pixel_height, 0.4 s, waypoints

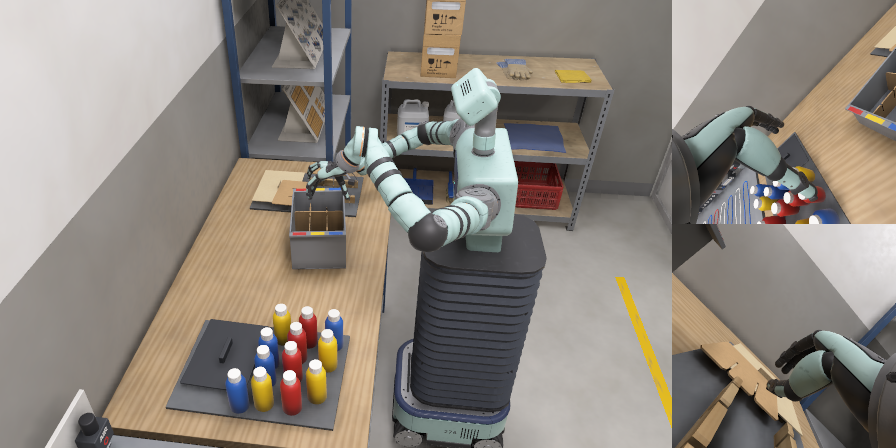R -103 1214 1929, -67 74 4, -74 -67 5, 19, tips 13 23 104, 17 55 105, 3 55 105. L -29 884 1318, 0 100 0, 99 0 -13, 81, tips 13 10 103, 18 -89 104, 3 -90 105. Base. Camera 1307, -1 60 80, 100 1 0

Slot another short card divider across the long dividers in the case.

R312188045500500500499t500500500i500499500m500500499 L328194423500500500500 B500500500
